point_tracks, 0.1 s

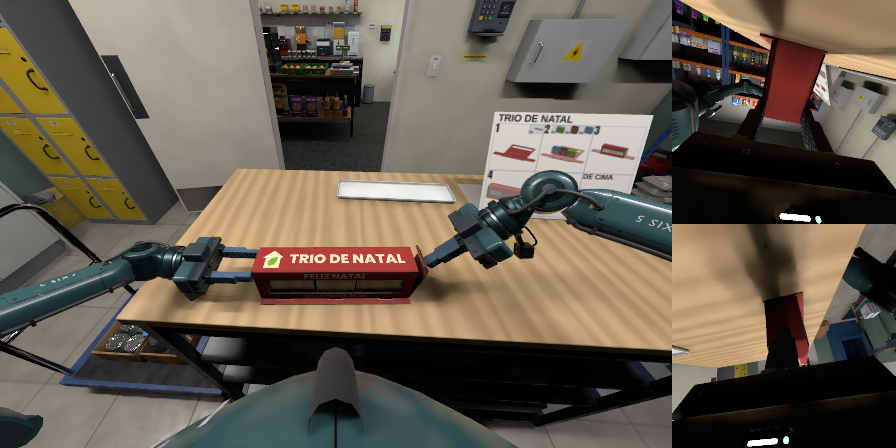R 193 74 452, -64 58 50, 1 66 -75, 0. L -176 84 460, 100 4 4, -1 -66 75, 48. Base. Head 0 41. Camera 447, 0 -75 -66
0: (489.4, 225.2, 0.392)
1: (429.1, 255.6, 0.460)
2: (432.4, 263.4, 0.445)
10: (189.3, 262.2, 0.455)
11: (253.7, 251.4, 0.485)
12: (244.2, 278.1, 0.434)
base: (0.000, 0.000, 0.000)
head: (-0.001, 0.721)

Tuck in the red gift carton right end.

0: (493.0, 224.2, 0.390)
1: (432.9, 255.6, 0.460)
2: (436.4, 263.4, 0.444)
